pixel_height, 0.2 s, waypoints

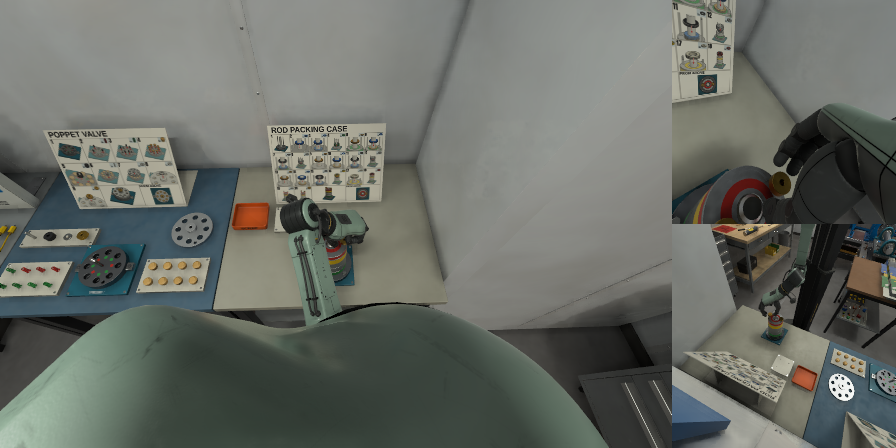R 24 753 420, 0 100 0, 89 0 46, 39, tips 19 27 148, 31 85 150, 8 85 149, -14 51 74. Base. Head 34 58. Camera 945, 0 85 53, 100 0 0

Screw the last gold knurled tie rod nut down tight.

R343238192500500500499t500501501i500499500m500499500r500497506 B500500499 E499500
